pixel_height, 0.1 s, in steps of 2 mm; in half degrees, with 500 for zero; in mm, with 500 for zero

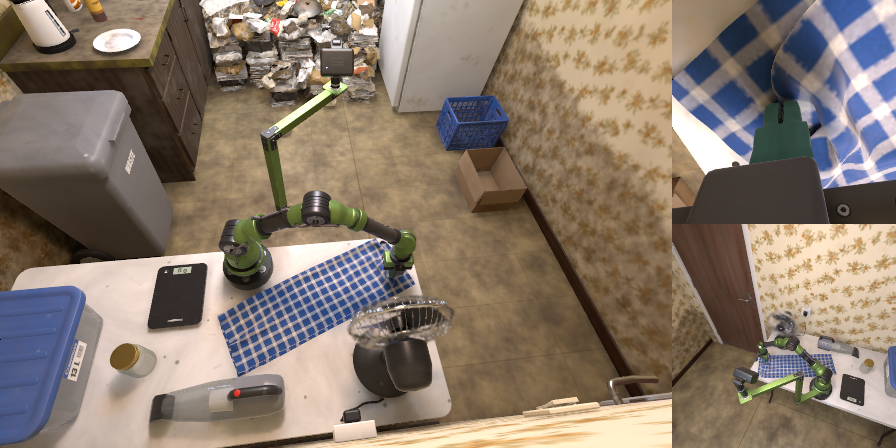R 233 1061 489, 0 100 0, -100 0 -3, 2. Camera 1819, 2 84 55, 100 -3 0

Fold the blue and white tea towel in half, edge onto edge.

R392272378500500500500
